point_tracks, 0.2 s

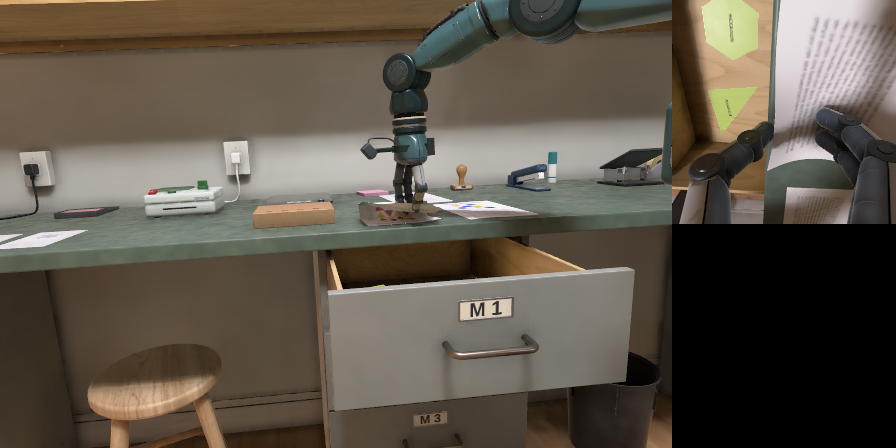R 140 -36 764, 8 98 18, -22 -16 96, 29, tips 0 -13 122, 10 30 123, -10 30 123. Camera 336, -5 -98 -18
0: (408.9, 136.3, 0.742)
1: (417.5, 204.9, 0.741)
2: (406.7, 201.7, 0.788)
3: (0.000, -0.013, 0.122)
4: (0.010, 0.030, 0.123)
5: (-0.010, 0.030, 0.123)

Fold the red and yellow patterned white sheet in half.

0: (408.9, 135.1, 0.742)
1: (417.6, 203.7, 0.740)
2: (406.7, 200.6, 0.787)
4: (0.010, 0.031, 0.123)
